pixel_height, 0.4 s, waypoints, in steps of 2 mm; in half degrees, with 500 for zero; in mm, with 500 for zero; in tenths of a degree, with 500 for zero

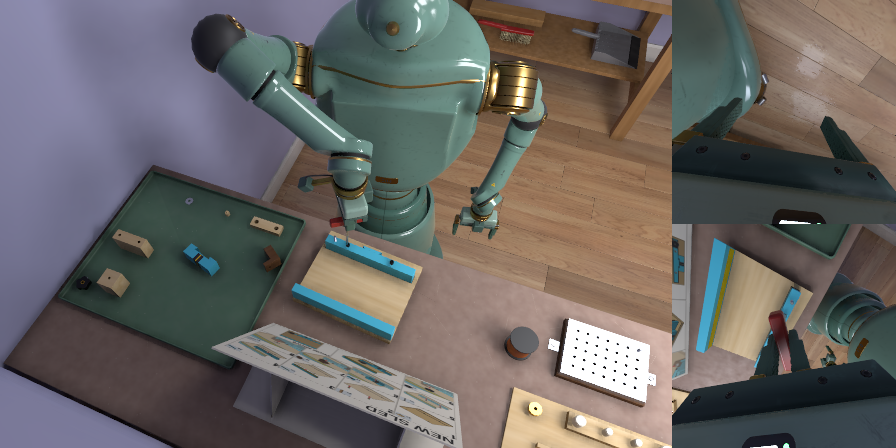R 0 891 566, -2 100 -1, -23 0 97, 15. L 422 1456 867, 0 100 0, 99 0 -17, 110. Base. Camera 1871, -3 85 53, 100 3 0

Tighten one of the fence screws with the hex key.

R348220490500521499485 L471232208
